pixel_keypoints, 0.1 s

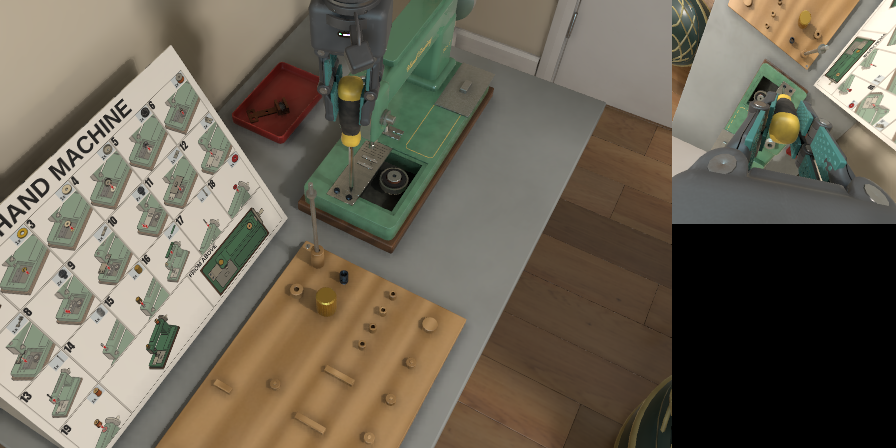R 18 -150 829, 1 57 82, -98 -16 12, 27. Base. Camera 840, -1 -57 -82

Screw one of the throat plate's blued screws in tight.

R514187500521308505505312494 B500500500
